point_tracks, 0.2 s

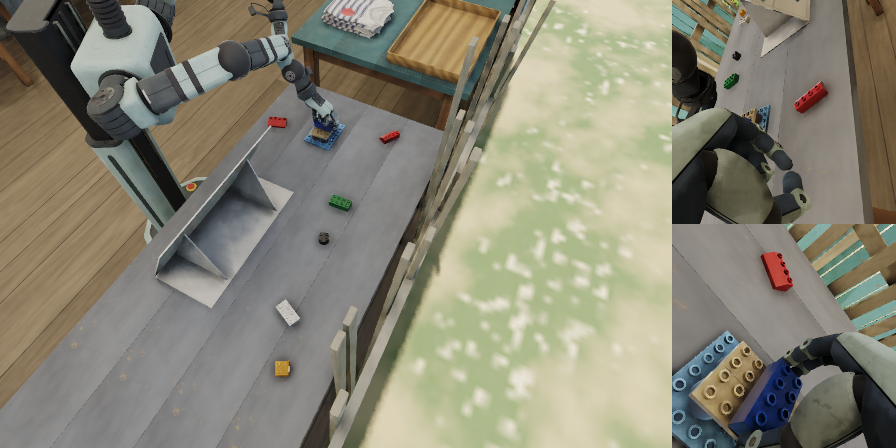R -39 -343 1251, -1 52 85, 89 39 -23, 58, tips 13 5 104, 20 76 105, 5 76 105, -8 34 54. L -198 -582 1302, -1 52 85, -18 -84 51, 0, tips 15 -31 90, 15 -48 92, 6 -36 62, -8 -34 55. Base. Camera 945, 1 -52 -86
0: (322.7, 92.7, 1.149)
1: (313.3, 118.0, 1.260)
2: (333.8, 125.6, 1.242)
3: (0.013, 0.005, 0.104)
4: (0.020, 0.076, 0.105)
5: (0.005, 0.076, 0.105)
6: (-0.008, 0.034, 0.054)
10: (274.5, 24.6, 1.200)
11: (278.6, 56.2, 1.308)
12: (279.1, 59.7, 1.297)
13: (0.015, -0.031, 0.090)
14: (0.015, -0.048, 0.092)
15: (0.006, -0.036, 0.062)
16: (-0.008, -0.034, 0.055)
base: (0.000, 0.000, 0.000)

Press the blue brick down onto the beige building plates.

0: (322.7, 92.7, 1.149)
1: (315.4, 118.8, 1.259)
2: (331.7, 124.9, 1.244)
3: (0.015, 0.039, 0.098)
4: (0.019, 0.058, 0.104)
5: (0.005, 0.058, 0.102)
6: (-0.008, 0.033, 0.052)
15: (0.006, -0.036, 0.061)
